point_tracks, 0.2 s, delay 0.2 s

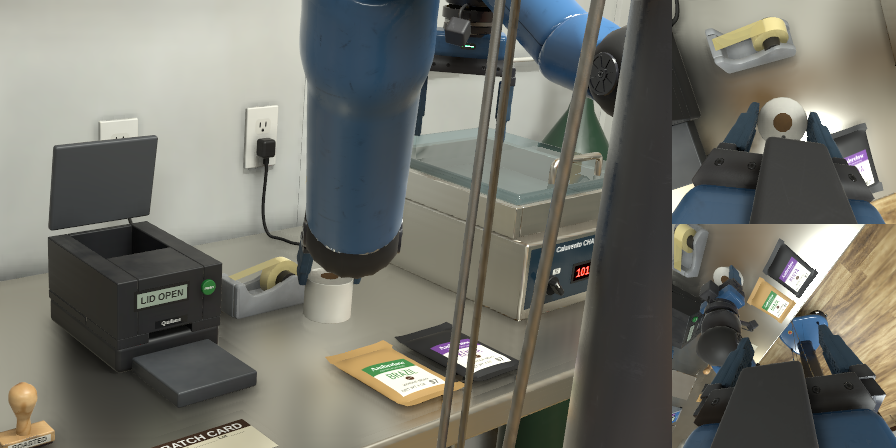R 156 -122 1301, -7 95 31, 99 9 -7, 94. L -10 70 1472, -17 67 73, 97 0 23, 68. Camera 620, 7 -95 -31
0: (467.7, 32.4, 1.265)
1: (413.1, 123.3, 1.305)
2: (502.6, 131.1, 1.297)
10: (343.0, 215.6, 1.384)
11: (358.0, 270.9, 1.482)
12: (298.3, 271.9, 1.461)

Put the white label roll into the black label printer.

0: (468.0, 32.2, 1.264)
1: (413.3, 123.1, 1.305)
2: (502.9, 130.9, 1.296)
10: (336.8, 149.2, 1.357)
11: (344.5, 209.2, 1.455)
12: (291.6, 210.9, 1.430)
